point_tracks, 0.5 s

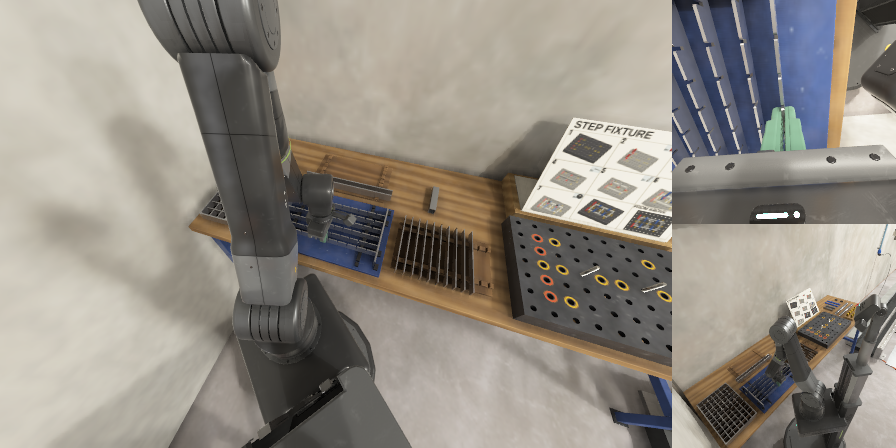R -41 45 738, 0 58 81, -32 77 -55, 2. Base. Head -32 54. Camera 659, 0 -58 -81
0: (320.5, 214.4, 0.640)
1: (323.7, 233.9, 0.744)
2: (321.3, 239.4, 0.732)
base: (0.000, 0.000, 0.000)
head: (-0.551, 0.948)

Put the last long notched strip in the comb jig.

0: (320.8, 216.7, 0.648)
1: (323.8, 236.0, 0.752)
2: (321.7, 240.9, 0.741)
